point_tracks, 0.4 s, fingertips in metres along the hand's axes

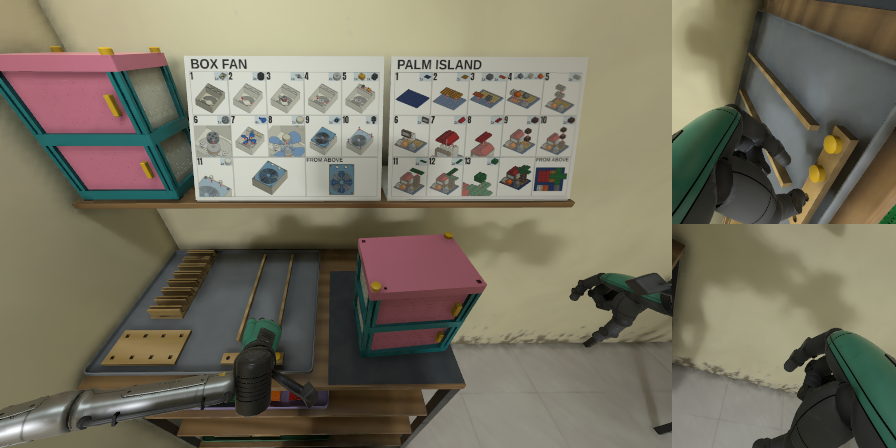R 503 180 462, -8 78 63, 27 -59 76, 49, tips 15 3 125, 15 90 125, 6 43 74, -10 40 66, -21 39 60. L -182 295 541, -50 62 61, -21 60 -77, 14, tips 15 -26 124, 15 -67 126, 6 -44 74, -10 -40 66, -21 -39 60. Base. Head -6 36. Camera 1425, 0 -79 -61
0: (640.6, 274.6, 0.387)
1: (596.6, 328.9, 0.436)
2: (577.3, 298.4, 0.488)
3 thumb: (0.015, 0.003, 0.125)
4 index: (0.015, 0.090, 0.125)
5 middle: (0.006, 0.043, 0.074)
6 ring: (-0.010, 0.040, 0.066)
7 little: (-0.021, 0.039, 0.060)
10: (274.2, 332.2, 0.468)
11: (253.6, 356.8, 0.528)
12: (260.4, 341.9, 0.554)
13 thumb: (0.015, -0.026, 0.124)
14 index: (0.015, -0.067, 0.126)
15 middle: (0.006, -0.044, 0.074)
16 ring: (-0.010, -0.040, 0.066)
17 little: (-0.021, -0.039, 0.060)
base: (0.000, 0.000, 0.000)
head: (-0.106, 0.628)

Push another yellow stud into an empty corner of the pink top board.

0: (640.6, 274.5, 0.387)
1: (596.5, 328.8, 0.436)
2: (577.3, 298.4, 0.488)
10: (275.1, 334.7, 0.474)
11: (254.6, 358.8, 0.534)
12: (261.3, 343.8, 0.561)
15 middle: (0.007, -0.044, 0.074)
16 ring: (-0.010, -0.040, 0.065)
